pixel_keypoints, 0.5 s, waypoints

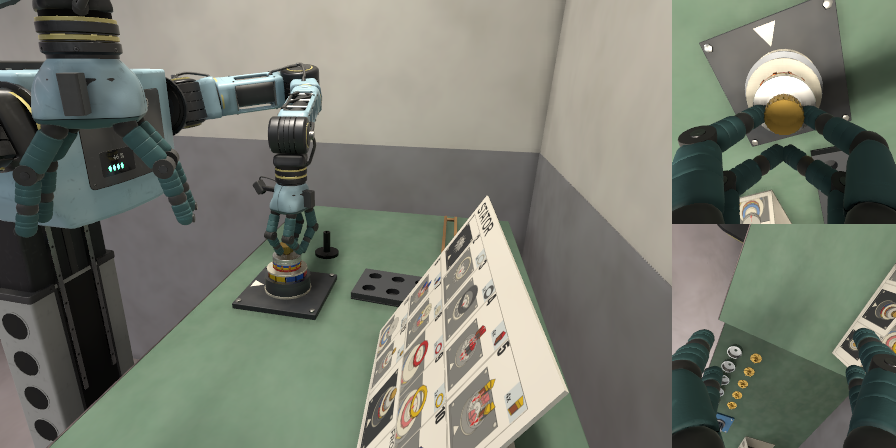R -210 -13 406, 0 94 35, 97 -8 22, 112, tips 19 -66 131, 19 66 131, -19 66 131, -19 -66 131. L -84 46 855, 0 94 35, 54 -29 79, 24, tips 18 20 130, 19 -20 131, -19 -6 126, -19 5 125. Base. Camera 451, 0 -94 -35

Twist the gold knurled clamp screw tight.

R252276500t500500500i500500500m500500500r500500500 L443448490452537465438534516t500476490i500535481m500517490r500483490 B500500500
